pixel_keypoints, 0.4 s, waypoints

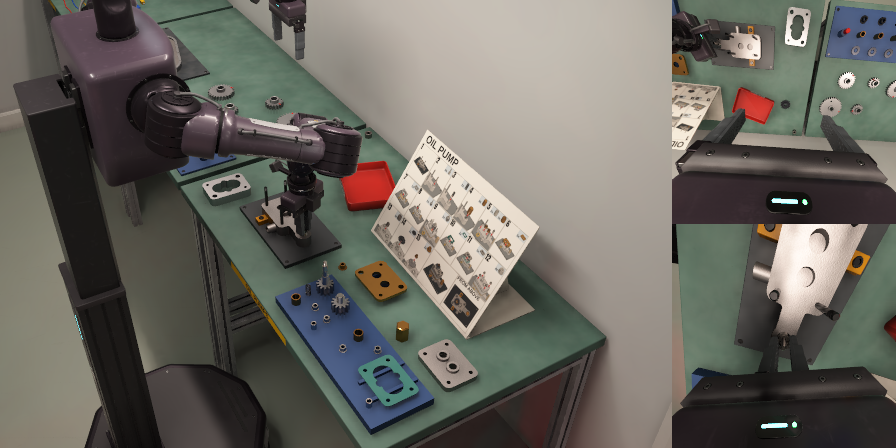R -80 8 1906, 0 77 63, 60 -51 62, 15. L -117 -443 1905, 0 77 63, -49 -55 68, 110. Base. Camera 1256, 0 -77 -63

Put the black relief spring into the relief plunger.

R465444499461509497472495500 L450162500441216500464247500 B500500500
